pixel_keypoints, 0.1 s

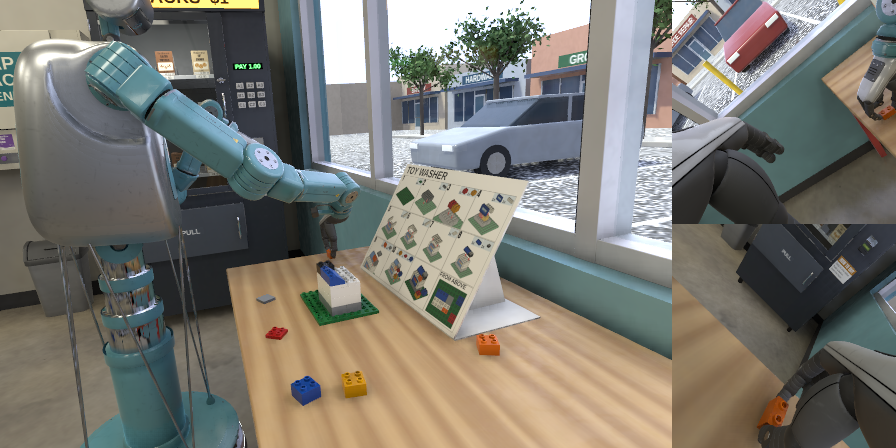R -15 79 1223, 7 97 24, -33 -20 92, 15, tips 15 26 124, 16 68 125, 7 44 72. L -251 -150 1291, 7 97 24, -88 17 -44, 96, tips 15 12 123, 21 -106 124, 4 -106 125. Base. Camera 385, -7 -97 -24

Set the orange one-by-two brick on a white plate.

R491475497495536502492534492t501513496i502486496m500500497 L414367500 B500500500
